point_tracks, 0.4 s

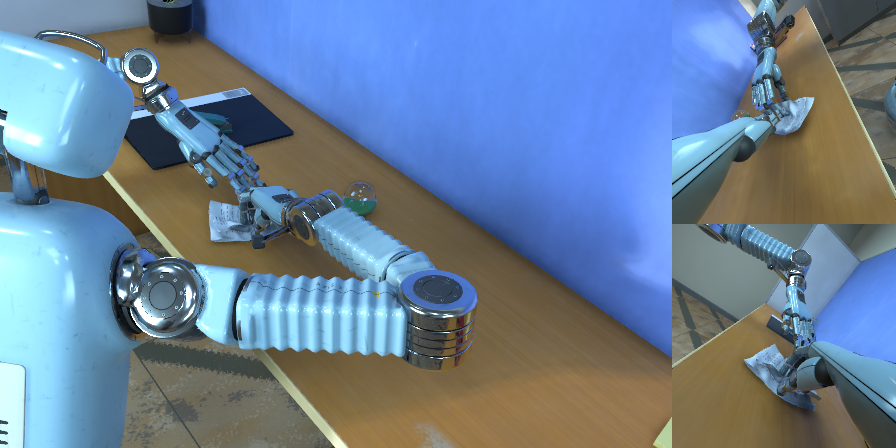R -145 19 1224, -21 73 65, -42 -67 61, 24, tips 19 93 121, 25 134 127, 7 134 127, -11 131 122, -27 128 107. L -270 -83 1316, -23 68 70, -88 -45 14, 51, tips 57 -140 61, 29 -203 89, 7 -213 99, -20 -206 88, -45 -175 76. Camera 750, 9 -81 -58
0: (265.5, 183.4, 1.146)
1: (260.4, 241.7, 1.210)
2: (252.1, 225.5, 1.237)
3: (0.019, 0.093, 0.121)
4: (0.025, 0.134, 0.127)
5: (0.007, 0.134, 0.127)
6: (-0.011, 0.131, 0.122)
7: (-0.027, 0.128, 0.107)
10: (204.0, 134.5, 1.232)
11: (183.1, 173.3, 1.321)
12: (213.8, 189.1, 1.311)
13: (0.057, -0.140, 0.061)
14: (0.029, -0.203, 0.089)
15: (0.007, -0.213, 0.099)
16: (-0.020, -0.206, 0.088)
17: (-0.045, -0.175, 0.076)

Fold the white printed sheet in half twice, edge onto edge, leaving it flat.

0: (265.7, 187.7, 1.152)
1: (261.1, 246.8, 1.214)
2: (252.4, 229.9, 1.243)
3: (0.018, 0.090, 0.122)
4: (0.025, 0.133, 0.127)
5: (0.007, 0.133, 0.127)
6: (-0.011, 0.132, 0.122)
7: (-0.027, 0.127, 0.107)
10: (217.7, 135.6, 1.235)
11: (194.9, 173.6, 1.324)
12: (226.8, 190.4, 1.314)
13: (0.058, -0.140, 0.061)
14: (0.030, -0.205, 0.087)
15: (0.004, -0.218, 0.092)
